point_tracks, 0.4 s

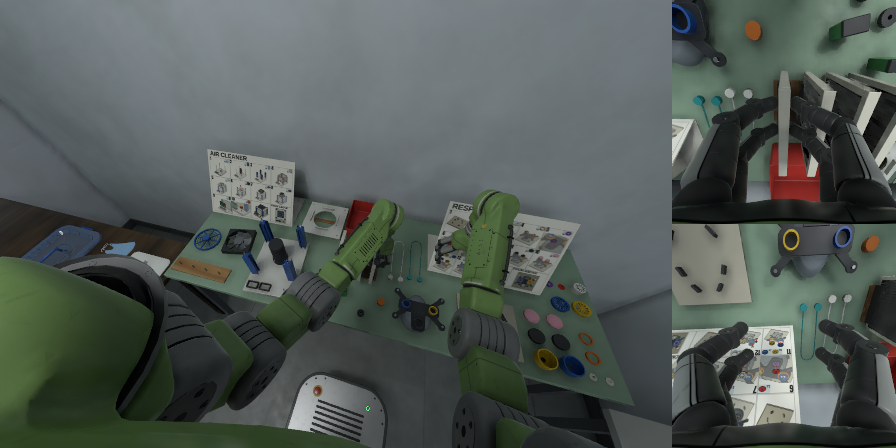R 386 116 762, 0 62 78, -96 -21 17, 78, tips 18 -47 146, 18 47 147, -18 47 147, -18 -47 147. L 142 131 846, 0 62 79, -97 -20 16, 11, tips 18 13 147, 18 -13 147, -18 -13 147, -18 13 147. Base. Head 16 52. Camera 881, 0 -62 -79
0: (469.6, 237.7, 0.668)
1: (468.8, 262.2, 0.754)
2: (437.5, 255.0, 0.771)
3: (0.018, -0.047, 0.146)
4: (0.018, 0.047, 0.147)
5: (-0.018, 0.047, 0.147)
6: (-0.018, -0.047, 0.147)
10: (378.9, 240.5, 0.752)
11: (369.9, 258.0, 0.849)
12: (378.2, 259.9, 0.844)
13: (0.018, 0.013, 0.147)
14: (0.018, -0.013, 0.147)
15: (-0.018, -0.013, 0.147)
16: (-0.018, 0.013, 0.147)
base: (0.000, 0.000, 0.000)
head: (0.277, 0.901)

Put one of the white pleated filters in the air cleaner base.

0: (469.7, 237.6, 0.668)
1: (468.9, 262.2, 0.754)
2: (437.5, 255.0, 0.771)
4: (0.018, 0.047, 0.146)
5: (-0.018, 0.047, 0.146)
6: (-0.018, -0.047, 0.146)
10: (379.5, 238.2, 0.742)
11: (371.8, 256.5, 0.838)
12: (377.3, 257.7, 0.834)
13: (0.018, -0.011, 0.135)
14: (0.018, 0.019, 0.129)
15: (-0.018, 0.020, 0.128)
16: (-0.018, -0.018, 0.129)
head: (0.275, 0.901)
